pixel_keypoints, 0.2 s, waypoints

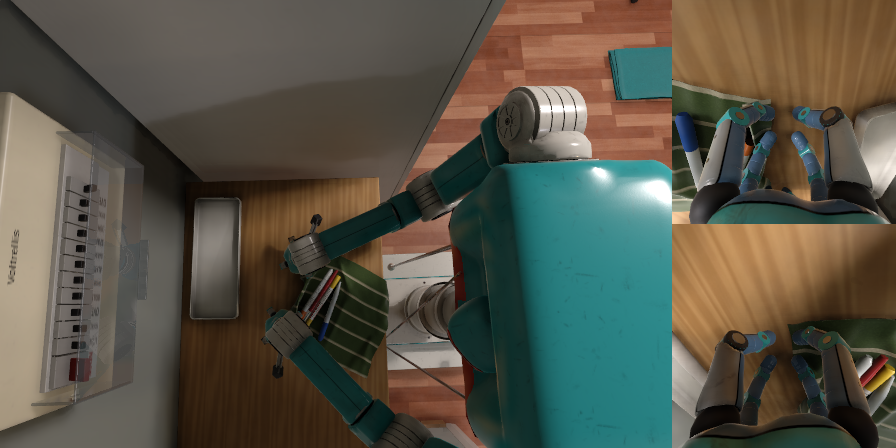R -91 84 1098, -18 12 98, 43 90 -3, 30, tips 0 -22 123, 22 0 123, 0 22 123, -21 0 123. L -131 244 1060, -19 15 97, -79 56 -24, 30, tips 0 22 123, 22 0 123, 0 -21 123, -22 0 123. Base. Camera 1111, 0 -18 -98

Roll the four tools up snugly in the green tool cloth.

R468546503458534502468565502i501500500m500502501r500500500 L449658506435662504455640506i500500500m500500500r500500500 B500500500
